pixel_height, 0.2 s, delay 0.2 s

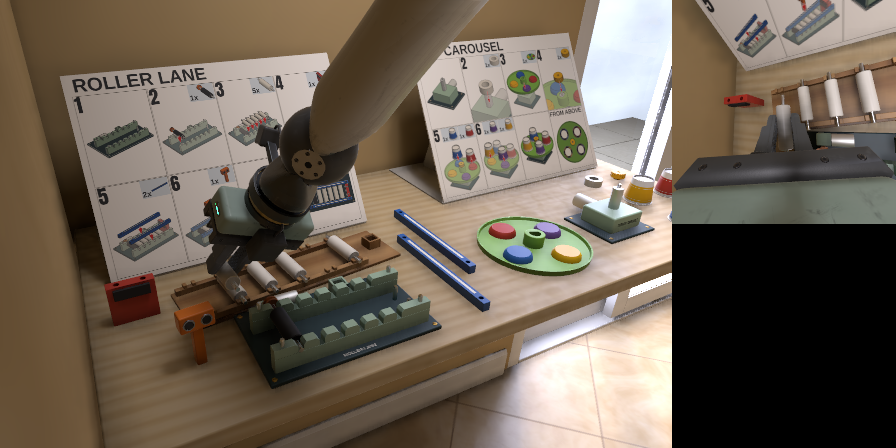R -135 347 549, -54 79 29, 79 36 49, 18. Base. Camera 425, 0 47 88, 100 -1 0

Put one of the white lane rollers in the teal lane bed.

R292276083488506519491 B500500500
